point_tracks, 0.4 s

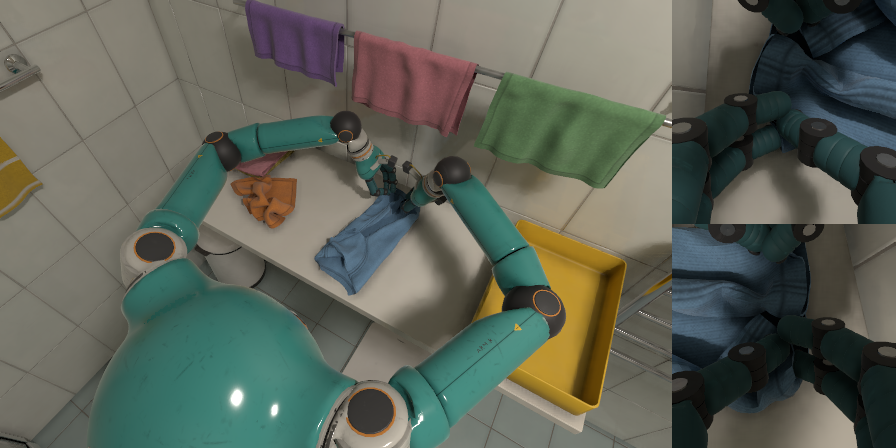R 196 -62 1000, -16 17 97, 66 -71 24, 0, tips 0 -5 143, 12 5 145, -12 6 145. L 139 -93 1028, 50 55 67, -48 82 -32, 0, tips 0 5 144, 12 -4 145, -12 -7 146. Base. Camera 1667, -2 -61 -79
0: (428.3, 187.6, 0.883)
1: (407.6, 202.1, 0.998)
2: (412.3, 196.8, 1.002)
3: (0.000, -0.005, 0.143)
4: (0.012, 0.005, 0.145)
5: (-0.012, 0.006, 0.145)
10: (367.0, 159.1, 0.948)
11: (385.1, 191.5, 1.025)
12: (388.3, 185.7, 1.031)
13: (0.000, 0.005, 0.144)
14: (0.012, -0.004, 0.145)
15: (-0.012, -0.007, 0.146)
base: (0.000, 0.000, 0.000)

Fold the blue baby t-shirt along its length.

0: (425.0, 188.3, 0.861)
1: (406.2, 200.4, 0.978)
2: (411.2, 194.8, 0.981)
3: (0.000, 0.000, 0.141)
4: (0.012, 0.001, 0.143)
5: (-0.012, 0.001, 0.143)
10: (363.0, 159.2, 0.925)
11: (383.7, 189.4, 1.005)
12: (386.7, 183.0, 1.010)
13: (0.000, 0.003, 0.143)
15: (-0.012, -0.004, 0.144)
